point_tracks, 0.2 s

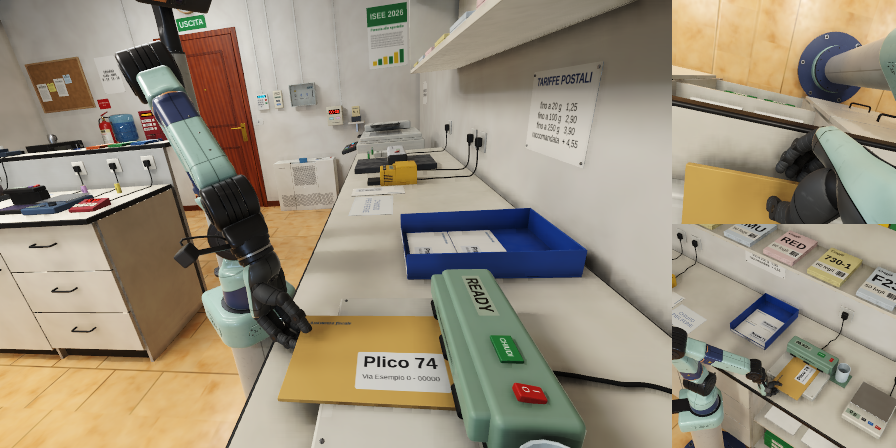R -58 173 494, 76 57 -30, -33 74 59, 28, tips 15 26 124, 21 68 125, 4 70 126, -13 68 121, -27 70 109. Camera 372, -10 -93 -36
0: (247.4, 284.5, 0.530)
1: (302.8, 323.9, 0.480)
2: (294.9, 340.3, 0.509)
3: (0.015, 0.026, 0.124)
4: (0.021, 0.068, 0.125)
5: (0.004, 0.070, 0.126)
6: (-0.013, 0.068, 0.121)
7: (-0.027, 0.070, 0.109)

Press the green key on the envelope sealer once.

0: (231.5, 272.6, 0.524)
1: (286.4, 311.1, 0.474)
2: (279.0, 328.7, 0.503)
5: (0.004, 0.073, 0.126)
6: (-0.013, 0.069, 0.121)
7: (-0.028, 0.071, 0.109)
